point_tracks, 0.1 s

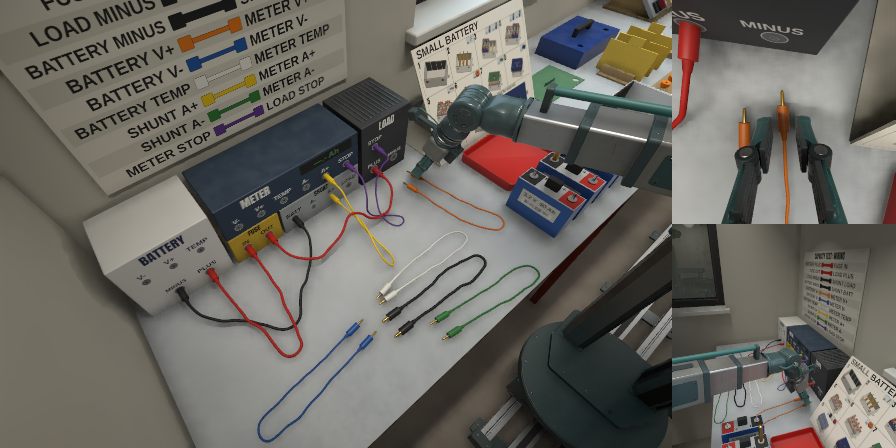R 219 -143 922, -21 38 90, 66 -62 42, 22. Base. Camera 700, -6 -60 -80
0: (443.0, 139.5, 0.814)
1: (415.8, 171.7, 0.913)
2: (424.9, 162.8, 0.930)
base: (0.000, 0.000, 0.000)

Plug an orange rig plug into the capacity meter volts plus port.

0: (441.9, 145.9, 0.828)
1: (415.2, 177.0, 0.927)
2: (424.2, 168.0, 0.944)
